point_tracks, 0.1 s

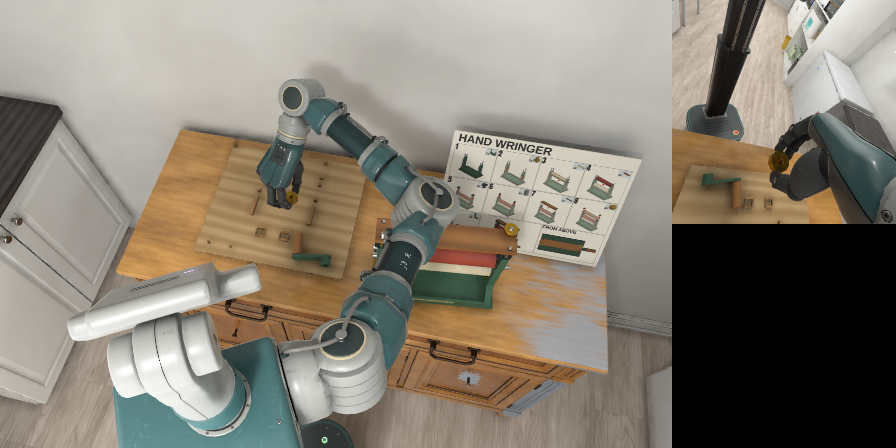R -99 -58 1133, 5 52 85, -54 73 -42, 22, tips 15 27 124, 23 64 125, 6 62 124, -10 42 56, -22 42 51. Base. Camera 1256, -2 -48 -88
0: (280.9, 160.7, 1.031)
1: (294.3, 188.9, 1.142)
2: (283.0, 202.8, 1.124)
3: (0.015, 0.027, 0.124)
4: (0.023, 0.064, 0.125)
5: (0.006, 0.062, 0.124)
6: (-0.010, 0.042, 0.056)
7: (-0.022, 0.042, 0.051)
base: (0.000, 0.000, 0.000)

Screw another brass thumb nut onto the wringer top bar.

0: (297.0, 157.3, 1.007)
1: (306.1, 188.4, 1.115)
2: (300.7, 198.4, 1.102)
3: (0.017, 0.043, 0.119)
4: (0.022, 0.054, 0.122)
5: (0.006, 0.057, 0.122)
6: (-0.011, 0.042, 0.057)
